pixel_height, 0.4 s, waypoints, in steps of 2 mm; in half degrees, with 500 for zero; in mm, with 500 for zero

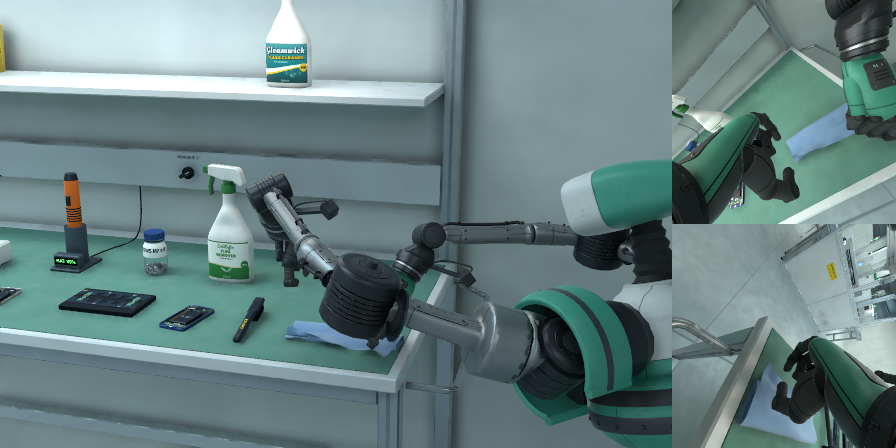R 70 653 1487, -34 91 23, -44 6 -90, 8, tips 17 30 106, 18 63 108, 7 43 74, -10 40 66, -21 39 60. L -68 543 1510, -1 100 0, -31 -1 -95, 29, tips 16 -17 107, 16 -78 108, 6 -44 75, -10 -40 66, -21 -39 59. Camera 1493, 0 27 96, 100 0 0

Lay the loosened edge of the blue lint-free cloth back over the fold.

R374353409500500500501t500499500i500501500m500500500r500500500l500500500 L299282475500500500501t499501500i500500500m500500499r500500499
